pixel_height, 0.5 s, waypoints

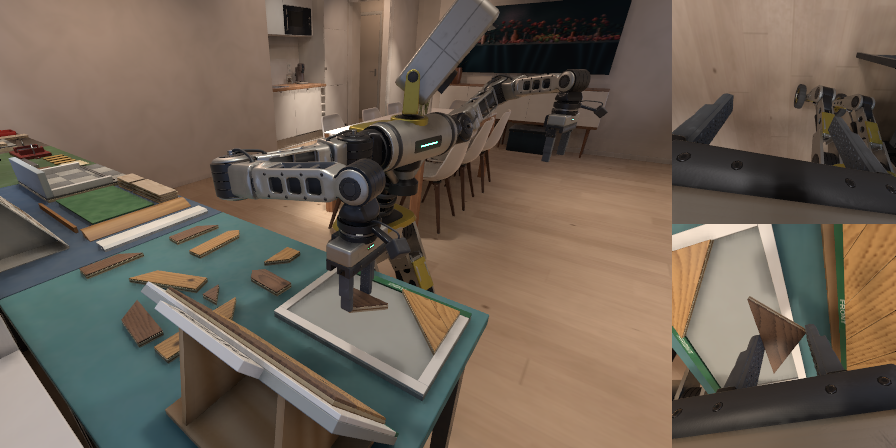R 33 379 494, -1 100 1, -61 0 -79, 48. L 668 280 1054, 0 100 0, -75 0 -66, 110. Base. Camera 531, 0 44 90, 100 1 0

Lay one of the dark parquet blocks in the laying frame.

R407325108500418499495 L553153251 B500500500
